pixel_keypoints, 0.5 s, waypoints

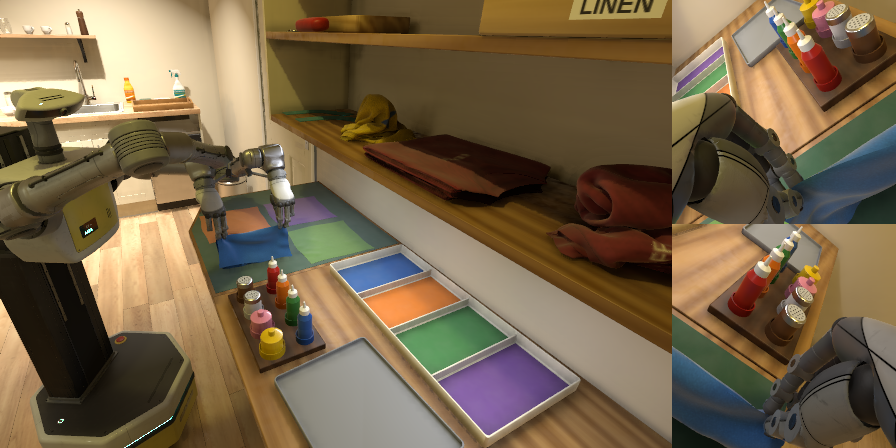R -367 33 1168, -2 89 45, 46 41 -79, 0, tips 18 45 135, 25 59 135, 6 55 136, -11 47 60. L -186 -2 1253, -2 89 45, -47 -41 78, 0, tips 18 -45 133, 25 -61 135, 7 -59 135, -11 -46 60. Base. Camera 699, 2 -89 -46

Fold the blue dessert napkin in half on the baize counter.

R377463526382511525383515526t502518492i498493497m500489495r500500500 L440449525441495523443498524t501487496i499508497m500507496r500500500 B500500500
